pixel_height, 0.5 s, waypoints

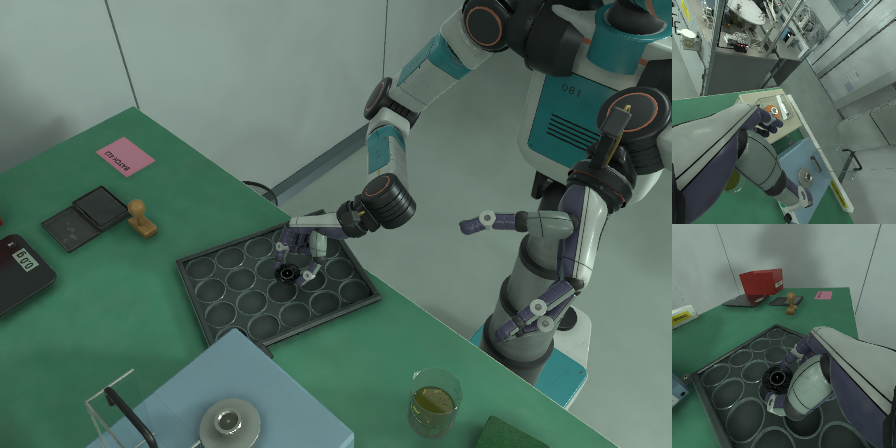R -93 816 660, -45 72 -53, -78 -2 63, 22, tips 15 15 122, 15 71 123, 7 32 70, -8 29 64, -17 31 56. L 155 482 378, -94 32 -10, -25 -44 86, 93, tips 15 10 122, 21 -103 119, 4 -105 123, -13 -106 119, -28 -101 98. Camera 866, -1 73 69, 100 1 0

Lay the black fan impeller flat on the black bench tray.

R280282024500499500485t501508499i501491499m500500501r500500499l501499501 L490277383
